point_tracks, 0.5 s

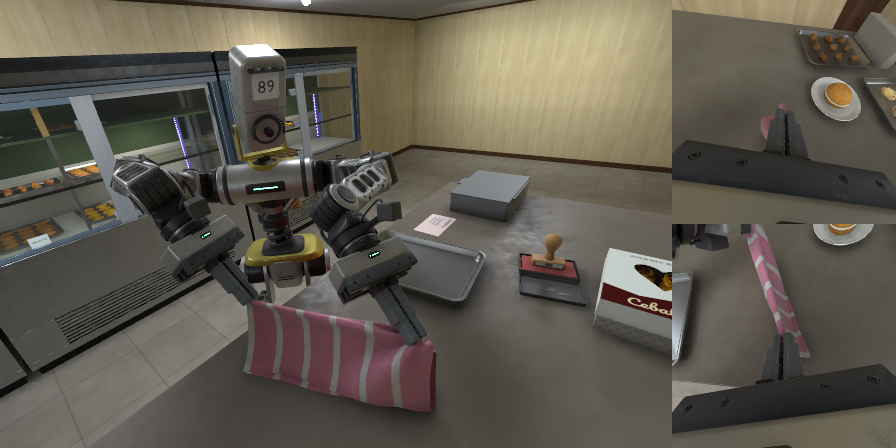R -140 109 495, 65 76 4, -45 43 -78, 2. L 97 137 404, 48 77 -42, -85 29 -44, 2. Camera 445, -8 -89 -44
0: (193.5, 234.9, 0.490)
1: (249.9, 289.1, 0.504)
2: (240.3, 297.8, 0.487)
10: (362.9, 254.2, 0.455)
11: (405.1, 334.9, 0.400)
12: (418.0, 327.3, 0.409)

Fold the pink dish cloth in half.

0: (236.3, 239.2, 0.583)
1: (282.7, 285.1, 0.598)
2: (275.1, 292.7, 0.579)
10: (382.1, 253.6, 0.541)
11: (416.8, 321.3, 0.492)
12: (427.2, 315.4, 0.501)
